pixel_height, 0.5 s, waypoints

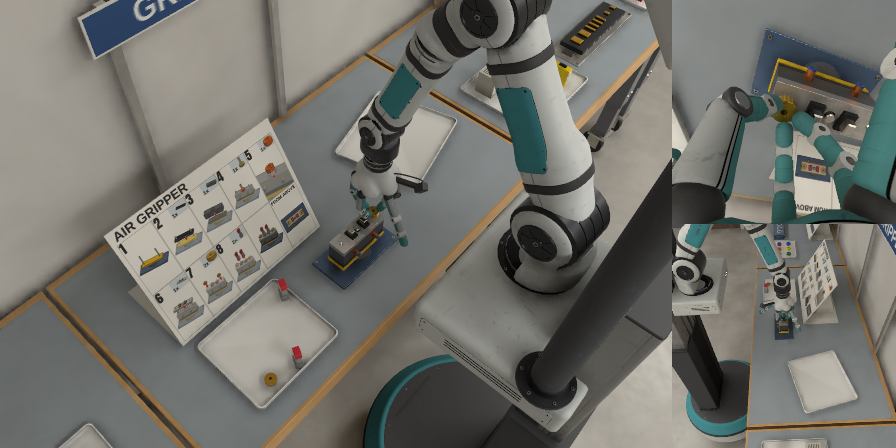R 89 1098 829, -1 100 -1, -98 -1 -22, 16, tips 0 -16 146, 112 -37 129, 10 13 147, -10 14 147, -112 -36 129. Base. Camera 1217, 0 81 58, 100 -1 0

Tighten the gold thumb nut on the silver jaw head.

R372208115499621501501t500498501i500500501m499501500r500499499l500500500 B500500500
